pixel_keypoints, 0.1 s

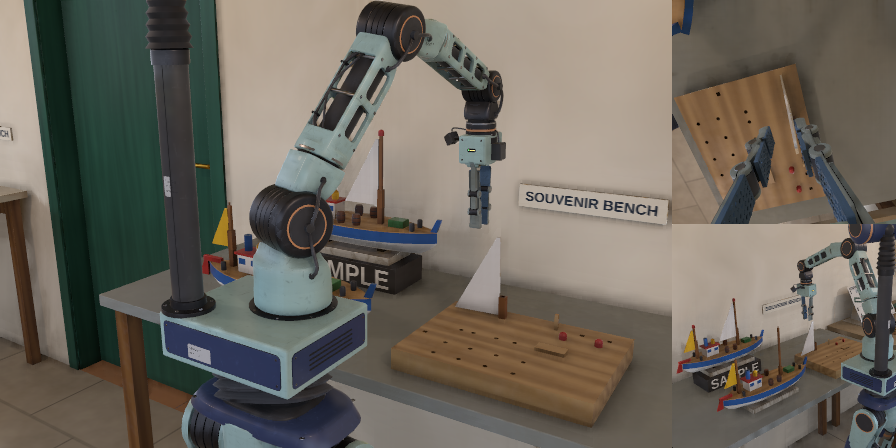R 315 -17 1501, 3 97 25, 57 -22 79, 29. Base. Camera 609, -1 -96 -26

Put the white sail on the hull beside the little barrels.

R653414495649498497657491494 B500500500
